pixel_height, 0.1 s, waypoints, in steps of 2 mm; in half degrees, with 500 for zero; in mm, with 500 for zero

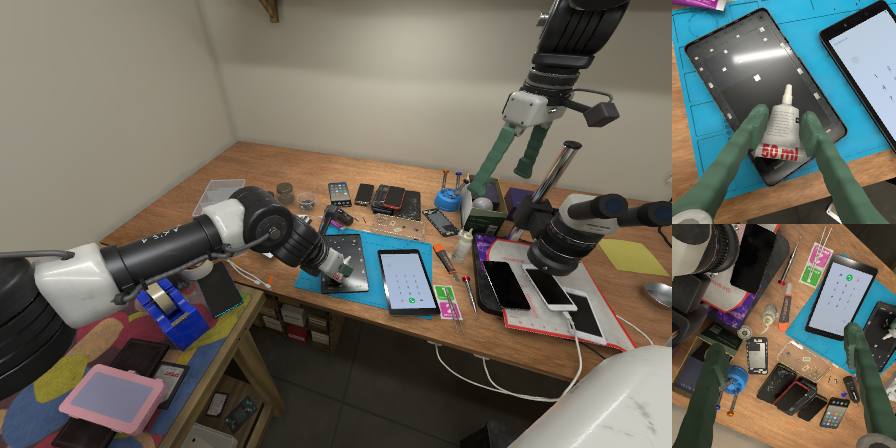R 329 280 444, 0 100 0, -89 0 -46, 124. L 10 529 426, 34 83 44, 79 0 -62, 34. Camera 1327, 0 67 74, 100 0 0

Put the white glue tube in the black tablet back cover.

R500178524 L339269390500500500492
